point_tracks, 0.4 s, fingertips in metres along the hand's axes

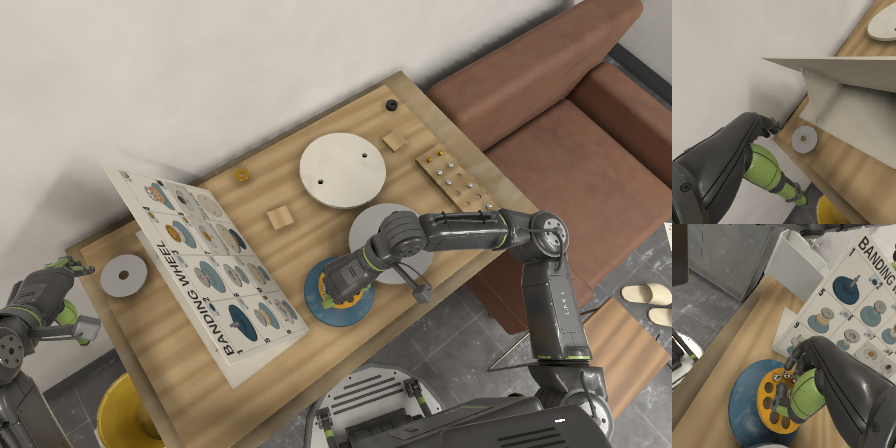R 15 151 829, -8 40 91, -87 42 -26, 11, tips 18 29 106, 17 65 108, 6 43 74, -10 41 64, -22 39 59. L -414 131 659, -7 40 91, 22 90 -38, 96, tips 15 12 123, 21 -106 124, 4 -106 125, -13 -107 122, -28 -104 102. Base. Camera 904, 8 -40 -91
0: (349.0, 280.5, 0.719)
1: (348.8, 292.4, 0.833)
2: (335.9, 299.3, 0.825)
3 thumb: (0.018, 0.029, 0.106)
4 index: (0.017, 0.065, 0.108)
5 middle: (0.006, 0.043, 0.074)
6 ring: (-0.010, 0.041, 0.064)
7 little: (-0.022, 0.039, 0.059)
10: (38.8, 283.3, 0.549)
11: (82.4, 338.1, 0.637)
12: (84.0, 269.2, 0.681)
13 thumb: (0.015, 0.012, 0.123)
14 index: (0.021, -0.106, 0.124)
15 middle: (0.004, -0.106, 0.125)
16 ring: (-0.013, -0.107, 0.122)
17 little: (-0.028, -0.104, 0.102)
base: (0.000, 0.000, 0.000)

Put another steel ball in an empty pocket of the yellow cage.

0: (399.3, 262.1, 0.736)
1: (392.9, 278.0, 0.848)
2: (379.6, 281.7, 0.842)
5 middle: (0.006, 0.043, 0.073)
6 ring: (-0.010, 0.041, 0.066)
7 little: (-0.021, 0.039, 0.059)
10: (39.8, 283.0, 0.548)
11: (83.1, 337.9, 0.636)
12: (84.7, 269.0, 0.680)
